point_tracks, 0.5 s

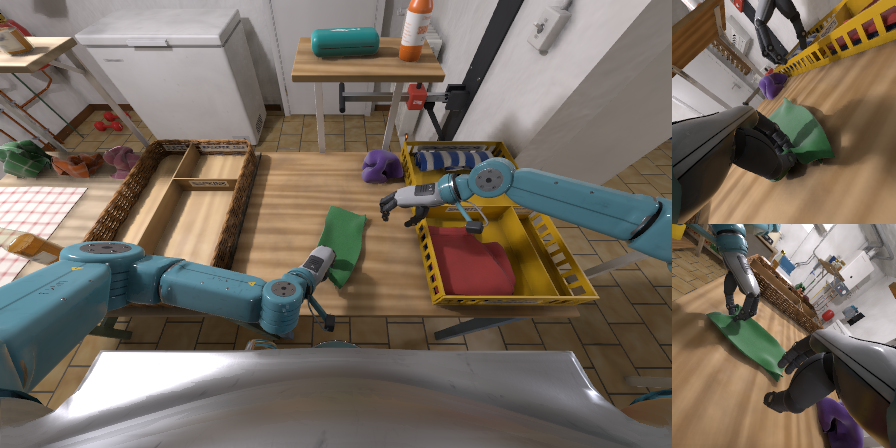R 159 -12 576, -13 50 86, -94 -33 5, 42, tips 15 19 125, 21 75 125, 4 76 125. L -25 116 589, 8 34 94, -36 89 -29, 0, tips 16 -42 122, 22 -56 125, 4 -57 125. Base. Head 0 57. Camera 582, 0 -54 -84
0: (417.5, 189.2, 0.474)
1: (408.2, 222.5, 0.575)
2: (385.2, 214.5, 0.578)
3: (0.015, 0.019, 0.125)
4: (0.021, 0.075, 0.125)
5: (0.004, 0.076, 0.125)
10: (318.7, 258.3, 0.477)
11: (324.2, 270.7, 0.586)
12: (327.1, 263.5, 0.592)
13: (0.016, -0.042, 0.122)
14: (0.022, -0.056, 0.125)
15: (0.004, -0.057, 0.125)
base: (0.000, 0.000, 0.000)
head: (0.001, 1.000)

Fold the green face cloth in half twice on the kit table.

0: (417.5, 189.2, 0.473)
1: (408.2, 222.5, 0.575)
2: (385.2, 214.5, 0.578)
3: (0.015, 0.018, 0.124)
4: (0.021, 0.076, 0.126)
10: (322.2, 238.3, 0.461)
11: (325.1, 260.4, 0.564)
12: (328.0, 253.3, 0.572)
13: (0.018, -0.061, 0.114)
14: (0.020, -0.042, 0.118)
15: (0.005, -0.051, 0.122)
